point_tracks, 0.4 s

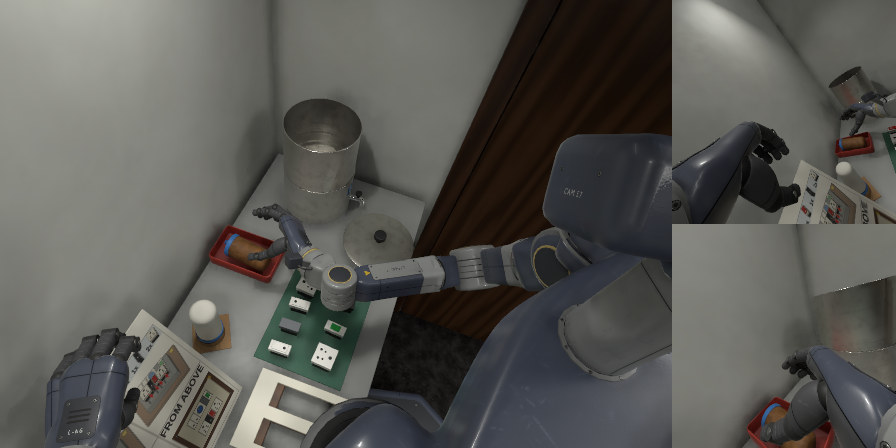R -173 23 915, -87 8 48, 9 -95 31, 83, tips 15 -2 124, 21 95 126, 4 96 125, -13 96 121, -28 97 106. L -259 187 533, -17 9 98, 10 99 -7, 43, tips 15 -18 124, 21 -76 125, 4 -76 125, -13 -77 122, -27 -79 110. Base. Camera 1638, 9 -58 -81
0: (301.6, 229.6, 0.857)
1: (252.1, 256.5, 0.899)
2: (258.9, 211.2, 0.931)
3: (0.015, -0.002, 0.124)
4: (0.021, 0.095, 0.126)
5: (0.004, 0.096, 0.125)
6: (-0.013, 0.096, 0.121)
7: (-0.028, 0.097, 0.106)
10: (92.1, 401.8, 0.415)
11: (131.6, 396.0, 0.531)
12: (128.3, 345.2, 0.535)
13: (0.015, -0.018, 0.124)
14: (0.021, -0.076, 0.125)
15: (0.004, -0.076, 0.125)
16: (-0.013, -0.077, 0.122)
17: (-0.027, -0.079, 0.110)
base: (0.000, 0.000, 0.000)

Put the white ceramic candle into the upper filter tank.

0: (298.8, 218.4, 0.832)
1: (257.8, 257.3, 0.881)
2: (252.5, 210.6, 0.906)
6: (-0.012, 0.096, 0.121)
10: (92.2, 401.5, 0.415)
11: (131.6, 395.8, 0.531)
12: (128.4, 345.0, 0.535)
